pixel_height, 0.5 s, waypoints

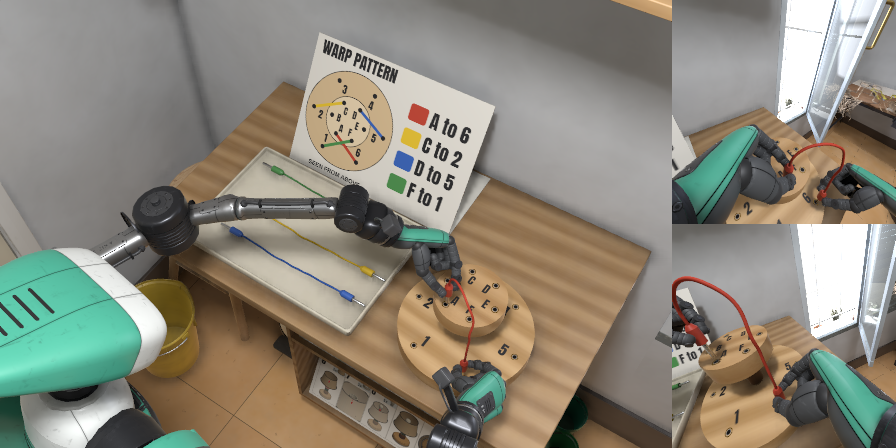R 169 1266 610, -25 64 73, 95 0 32, 2, tips 15 35 124, 16 59 125, 7 45 63, -10 43 56, -22 42 51. L 139 1150 708, 33 75 -58, -87 1 -48, 3, tips 15 -34 124, 16 -58 125, 7 -45 63, -10 -43 56, -22 -42 51. Base. Camera 1356, -4 80 59, 100 5 0

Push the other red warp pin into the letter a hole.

R464367091500500500498t501512496i502488496m500500500r500500500l500500500 L445287198500500500497t502488497i502512496m500500500r500500500l500500500
